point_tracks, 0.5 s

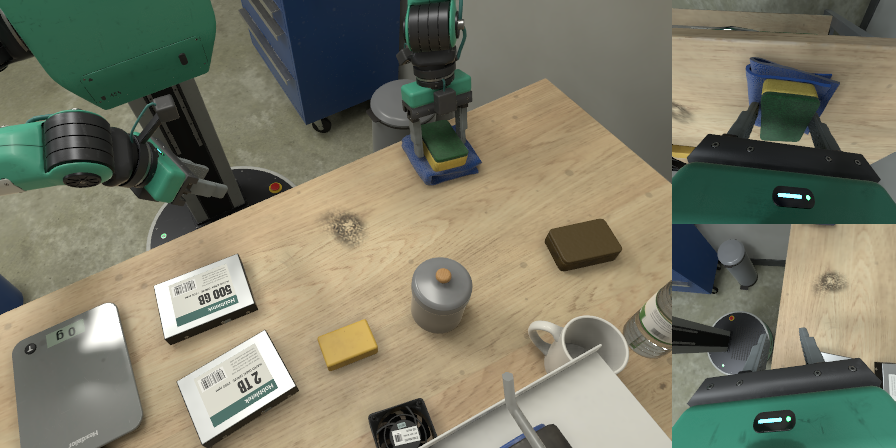R -198 -67 750, 51 11 85, 67 58 -47, 44. L 191 -149 889, 19 78 60, 95 -31 10, 73. Camera 1614, -9 -55 -83
0: (142.1, 163.6, 0.647)
1: (196.7, 169.0, 0.765)
2: (219.2, 191.3, 0.735)
10: (434.4, 79.8, 0.817)
11: (462.0, 134.8, 0.894)
12: (415.5, 149.4, 0.885)

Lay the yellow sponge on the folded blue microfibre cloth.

0: (142.1, 163.5, 0.647)
1: (196.7, 168.9, 0.765)
2: (219.2, 191.2, 0.735)
10: (433.5, 77.9, 0.816)
11: (466.2, 131.7, 0.892)
12: (410.5, 149.4, 0.882)
